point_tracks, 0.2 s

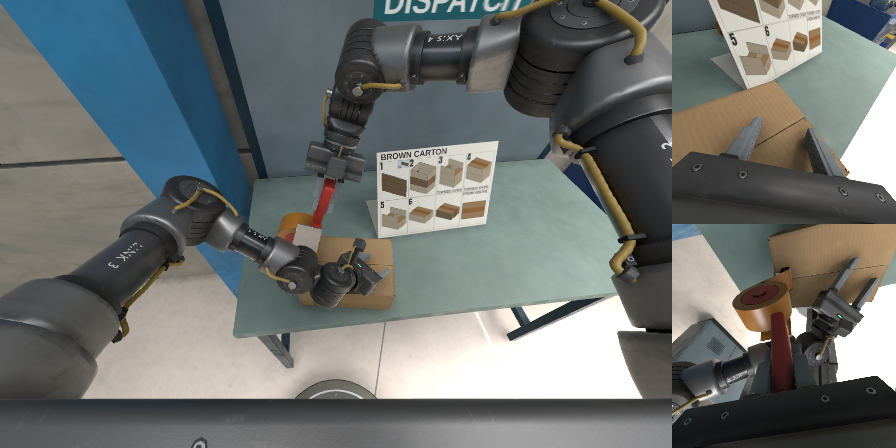R -29 -40 528, -28 86 43, 96 22 19, 22. L 112 115 701, 59 -8 80, 69 57 -45, 60. Base. Head 0 52. Camera 1588, 0 -62 -78
0: (337.4, 148.8, 0.476)
1: (312.0, 202.2, 0.524)
2: (331.0, 206.7, 0.532)
10: (351.7, 274.0, 0.605)
11: (385.6, 273.0, 0.682)
12: (364.1, 254.7, 0.719)
base: (0.000, 0.000, 0.000)
head: (0.000, 0.899)

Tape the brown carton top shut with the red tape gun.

0: (348.6, 150.1, 0.479)
1: (327.4, 204.3, 0.528)
2: (336.4, 206.5, 0.532)
10: (351.5, 285.4, 0.574)
11: (386.4, 284.2, 0.653)
12: (364.1, 264.4, 0.690)
